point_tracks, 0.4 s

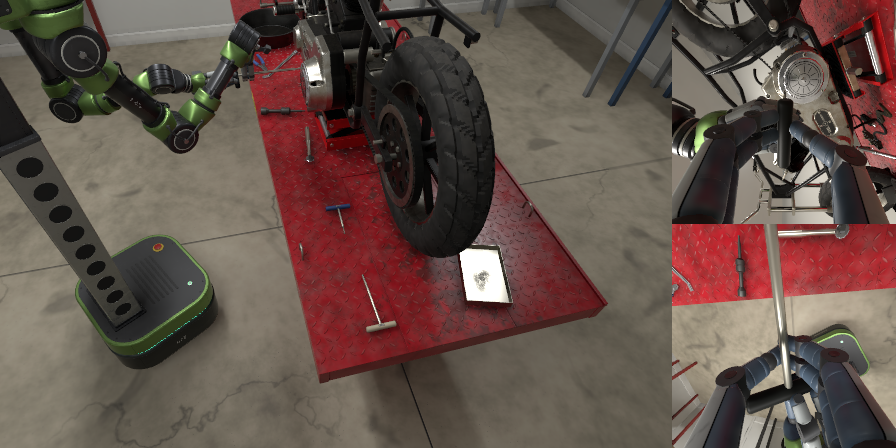R -305 -511 1541, -9 44 89, 23 88 -41, 0, tips 0 -2 144, 12 2 146, -12 1 146. L -349 -492 1519, 97 -17 18, -17 7 98, 10, tips 0 14 145, 12 -13 146, -12 -12 145. Base. Camera 1906, 2 -65 -76
0: (243.4, 47.7, 1.434)
1: (246.3, 73.0, 1.545)
2: (247.2, 77.3, 1.537)
3: (0.000, -0.002, 0.144)
4: (0.012, 0.002, 0.146)
5: (-0.012, 0.001, 0.146)
10: (196.6, 82.9, 1.497)
11: (232.9, 80.4, 1.534)
12: (232.4, 77.0, 1.504)
13: (0.000, 0.014, 0.145)
14: (0.012, -0.013, 0.146)
15: (-0.012, -0.012, 0.145)
base: (0.000, 0.000, 0.000)

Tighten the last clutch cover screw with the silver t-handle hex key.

0: (243.4, 47.6, 1.434)
1: (246.3, 73.0, 1.545)
2: (247.1, 77.3, 1.537)
3: (0.000, 0.007, 0.139)
4: (0.012, -0.006, 0.142)
5: (-0.012, -0.008, 0.142)
10: (196.9, 83.0, 1.500)
11: (233.0, 79.4, 1.531)
12: (232.8, 78.1, 1.512)
13: (0.000, 0.001, 0.139)
14: (0.012, -0.002, 0.141)
15: (-0.012, 0.000, 0.140)
